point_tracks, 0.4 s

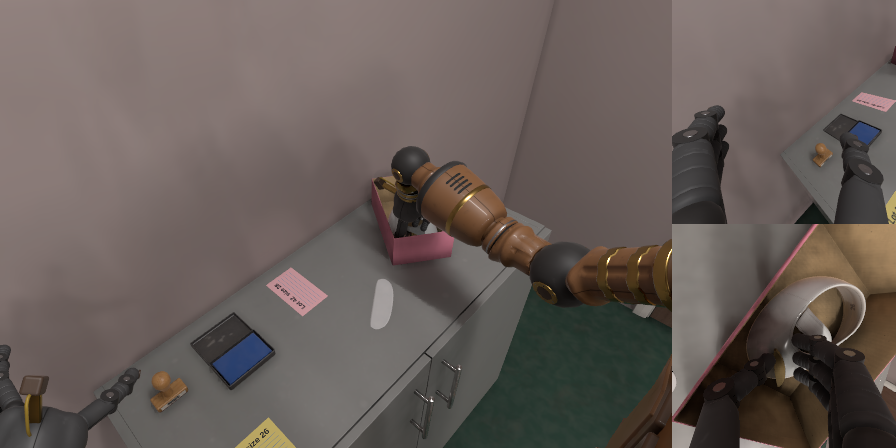R 180 9 1081, 14 53 84, 57 -73 36, 19, tips 0 -19 145, 23 18 146, 0 18 147, -23 18 147. L -343 193 578, -24 -37 89, 93 17 33, 126, tips 0 76 145, 23 -74 147, 0 -74 147, -23 -74 147. Camera 788, -5 -75 -67
0: (410.1, 197.9, 0.981)
1: (406.2, 232.8, 1.074)
2: (414.6, 220.7, 1.088)
3: (0.000, -0.019, 0.145)
4: (0.023, 0.018, 0.146)
5: (0.000, 0.018, 0.147)
6: (-0.023, 0.018, 0.147)
10: (33.3, 451.4, 0.470)
11: (128.1, 377.3, 0.602)
12: (-0.7, 370.0, 0.554)
13: (0.000, 0.076, 0.145)
14: (0.023, -0.074, 0.147)
15: (0.000, -0.074, 0.147)
16: (-0.023, -0.074, 0.147)

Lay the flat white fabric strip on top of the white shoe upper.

0: (408.2, 201.7, 0.986)
1: (404.4, 236.1, 1.079)
2: (412.8, 224.0, 1.093)
5: (0.000, 0.018, 0.146)
6: (-0.023, 0.018, 0.146)
10: (32.0, 451.6, 0.471)
11: (127.0, 377.6, 0.602)
12: (-1.7, 370.4, 0.554)
